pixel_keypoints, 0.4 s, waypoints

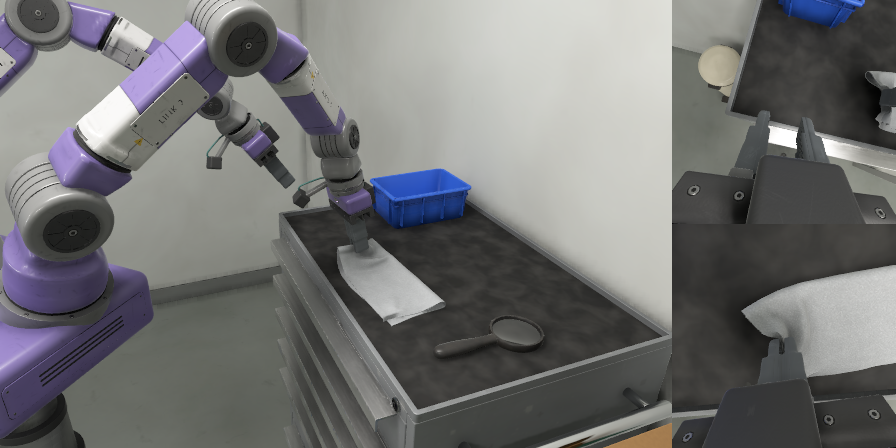R 46 38 1074, 21 85 49, 42 38 -83, 3. L -110 -98 1154, 53 63 57, 42 39 -82, 30. Camera 547, -1 -90 -44

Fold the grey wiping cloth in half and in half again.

R511438493520517491525522495 L412367501451435501443423501
